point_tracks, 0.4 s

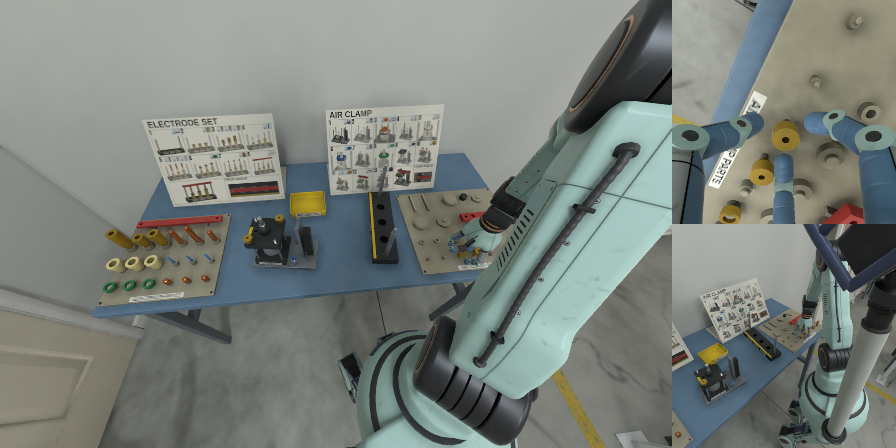R 397 89 696, 0 58 81, -8 -81 58, 40, tips 0 -28 146, 25 14 147, -24 14 146. Base. Head -24 54. Camera 1520, 0 -58 -81
0: (483.6, 230.1, 0.598)
1: (467.0, 260.4, 0.678)
2: (459.0, 243.3, 0.713)
3: (0.000, -0.028, 0.146)
4: (0.025, 0.014, 0.147)
5: (-0.024, 0.014, 0.146)
base: (0.000, 0.000, 0.000)
head: (-0.419, 0.948)

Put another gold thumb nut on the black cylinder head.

0: (483.1, 230.6, 0.603)
1: (466.7, 260.6, 0.684)
2: (458.8, 243.6, 0.718)
4: (0.025, 0.014, 0.146)
